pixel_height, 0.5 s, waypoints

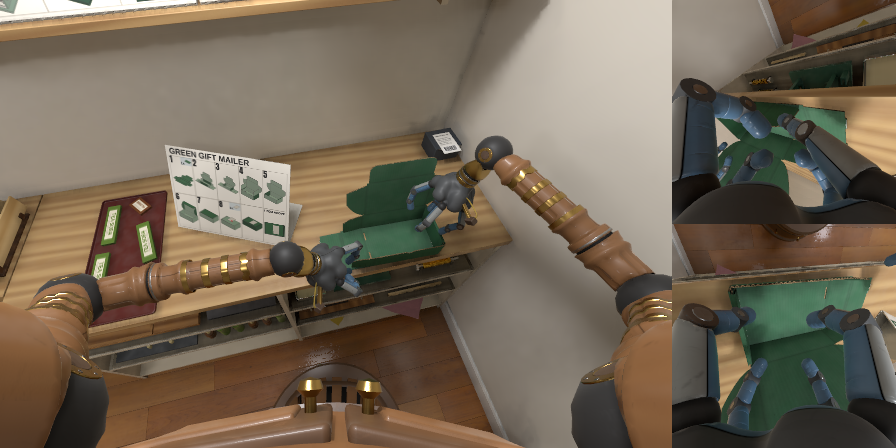R 286 774 521, -34 94 -3, -77 -26 58, 101, tips 0 -65 179, 56 0 179, 0 55 179, -54 0 179. L 36 839 364, 53 81 25, -62 57 -54, 15, tips 0 0 179, 34 0 132, 0 -34 132, -34 0 132. Base. Head 1 57. Camera 922, 0 84 54, 100 0 0

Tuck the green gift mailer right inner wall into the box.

R417218131497497500454t500524500i474500500m500475500r524500500 L347270083500500500501i500500500m500500500r500500500 B500500500
